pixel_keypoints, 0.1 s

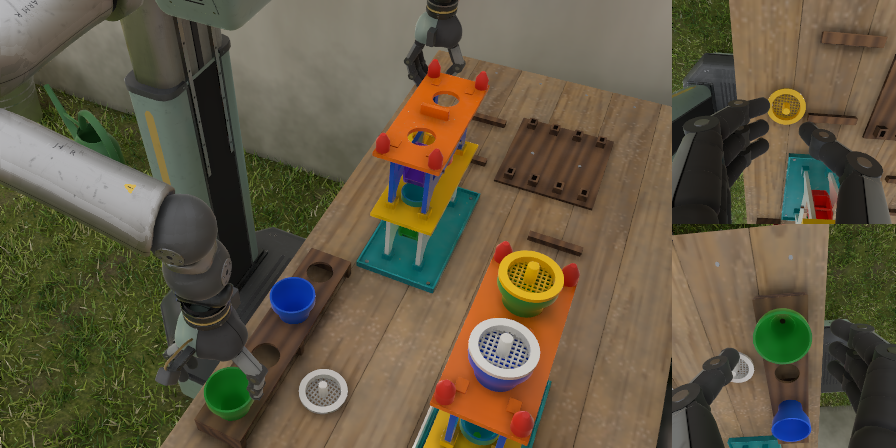R -158 210 932, 0 69 72, -90 -32 31, 88, tips 0 -54 145, 23 52 147, 0 52 147, -23 52 147. L 203 -308 1391, 0 68 73, 90 32 -31, 29, tips 0 24 145, 23 -22 147, 0 -22 147, -23 -22 146. Base. Camera 943, -1 -69 -72

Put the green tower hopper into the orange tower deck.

R377648505422747504356700506t500500500i500500500m500500500r500500500 L602201500606283501586275499t500500500i500500500m500500500r500500500 B500500500
